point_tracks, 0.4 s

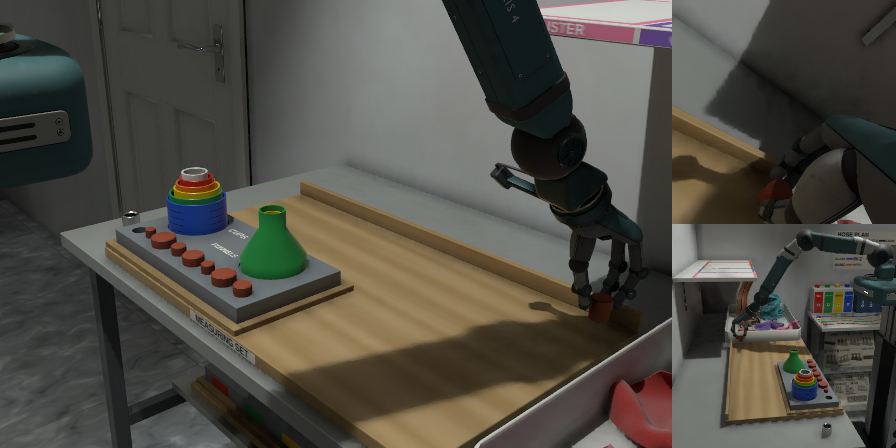R 319 87 890, 0 93 37, 92 -14 36, 21, tips 15 29 124, 21 63 126, 4 66 125. Base. Camera 477, 1 -93 -37
0: (611.5, 201.8, 0.846)
1: (584.0, 297.6, 0.883)
2: (610.8, 291.7, 0.897)
3: (0.015, 0.029, 0.124)
4: (0.021, 0.063, 0.126)
5: (0.004, 0.066, 0.125)
base: (0.000, 0.000, 0.000)

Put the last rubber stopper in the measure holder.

0: (570.7, 175.0, 0.851)
1: (550.2, 270.6, 0.890)
2: (566.8, 266.7, 0.901)
3: (0.016, 0.035, 0.123)
4: (0.021, 0.058, 0.124)
5: (0.004, 0.064, 0.124)
